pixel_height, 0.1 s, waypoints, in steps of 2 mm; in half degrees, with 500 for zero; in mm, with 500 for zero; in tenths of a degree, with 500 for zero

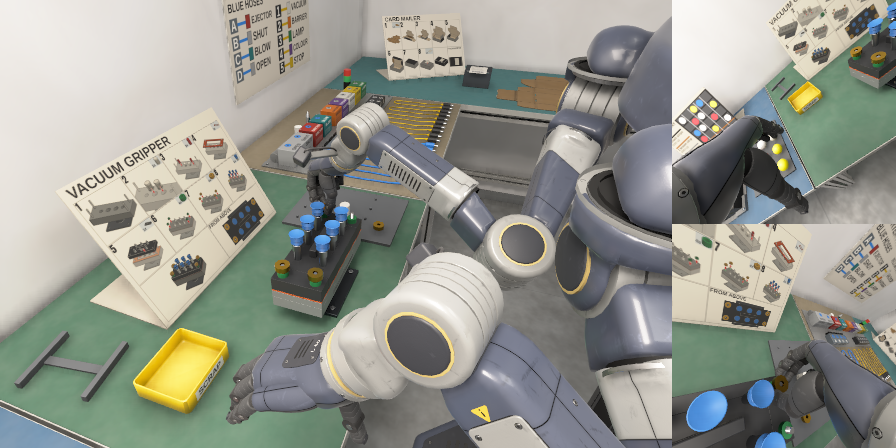R -24 476 747, 0 100 0, -50 0 86, 18, tips 16 29 124, 24 62 125, 6 62 125, -10 40 63, -21 39 56. L -30 411 247, 0 100 0, 92 0 -40, 96, tips 15 12 123, 21 -106 124, 4 -106 125, -13 -107 122, -28 -104 102. Base. Camera 1411, 0 57 82, 100 0 0

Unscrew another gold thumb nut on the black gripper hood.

R323204468500431500484t501518495i498490497m500492497r500500496l500500497 L305410500500500500500 B501501500
